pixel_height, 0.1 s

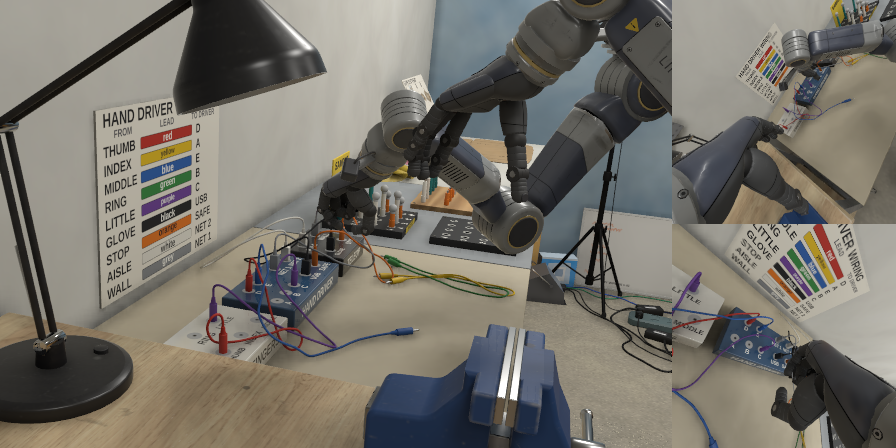R 43 340 1120, 17 96 22, -79 0 61, 9, tips 18 30 107, 18 64 108, 6 44 74, -10 40 66, -21 39 60. L 159 162 762, -5 100 -2, 70 2 -72, 96, tips 15 12 123, 21 -106 124, 4 -106 125, -13 -107 122, -28 -104 102. Base. Camera 500, 2 28 96, 100 -6 0

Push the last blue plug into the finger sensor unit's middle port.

R360235158510510492499t501500499i500500500m500500500r500500500l500500500 L472178338500500500500 B500500500
